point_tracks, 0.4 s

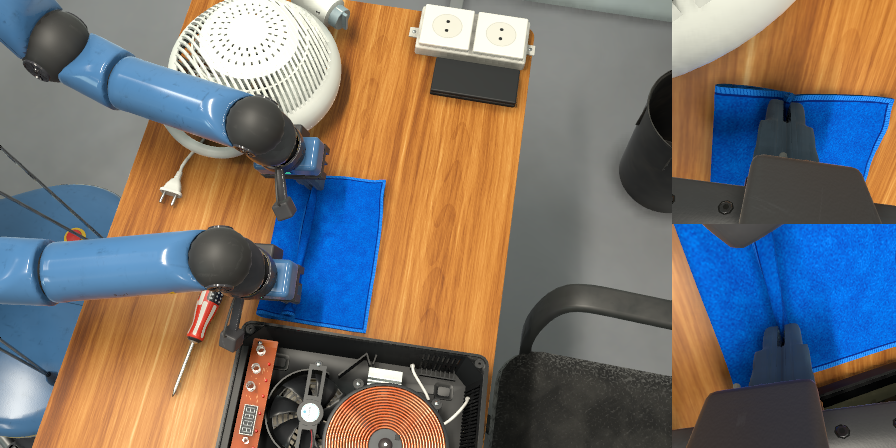R -66 99 1156, 32 26 91, 94 4 -34, 3. L -33 -69 1235, 32 26 91, 94 5 -34, 3. Camera 1108, -1 -43 -90
0: (255.1, 275.1, 1.047)
1: (282.0, 291.1, 1.160)
2: (296.9, 292.3, 1.152)
10: (284.6, 151.8, 1.125)
11: (320.9, 178.5, 1.231)
12: (306.7, 178.0, 1.239)

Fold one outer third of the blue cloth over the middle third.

0: (246.1, 272.6, 1.047)
1: (274.1, 288.9, 1.160)
2: (287.1, 290.0, 1.153)
10: (276.1, 149.7, 1.125)
11: (311.8, 176.4, 1.231)
12: (299.7, 176.0, 1.238)
